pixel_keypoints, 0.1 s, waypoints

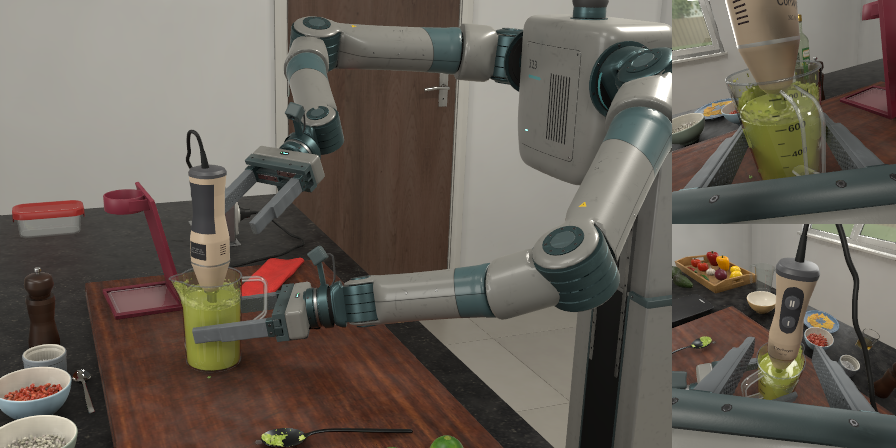R -162 -8 1439, -53 62 -58, -82 -18 55, 82. L -206 158 1440, -98 14 12, 7 -29 95, 93. Camera 682, 1 -96 -29

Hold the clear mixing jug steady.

R454409514438479515390463515 L444630500379626497366663503
